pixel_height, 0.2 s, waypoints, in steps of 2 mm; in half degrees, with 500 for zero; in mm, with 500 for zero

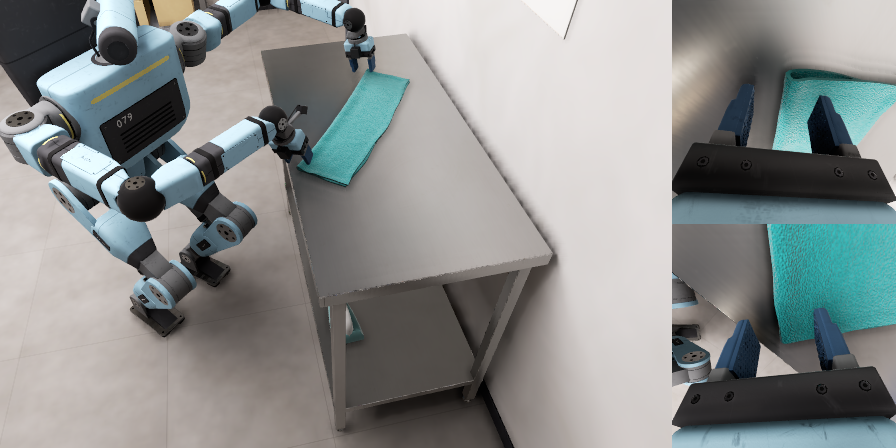R -122 944 1148, 32 92 25, 90 -21 -37, 56. L 87 950 1656, 21 98 -5, 90 -21 -37, 56. Camera 1887, -1 73 68, 100 1 0

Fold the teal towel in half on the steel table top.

R298143494500500497500 L364054491501500500500
